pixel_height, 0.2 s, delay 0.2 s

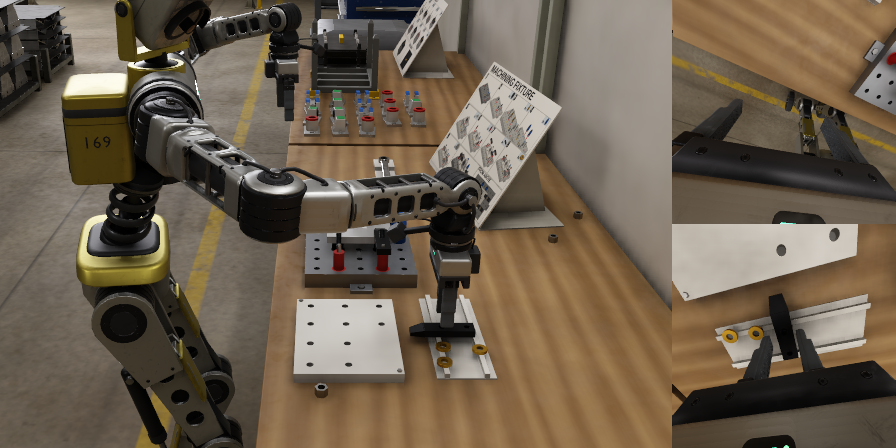R 185 640 1089, 0 100 0, -2 0 100, 34. L -111 508 1790, 0 100 0, 21 0 -98, 110. Base. Camera 690, 1 41 91, 100 -2 0

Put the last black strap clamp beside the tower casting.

R445315043500500500500 L284108182 B500500500
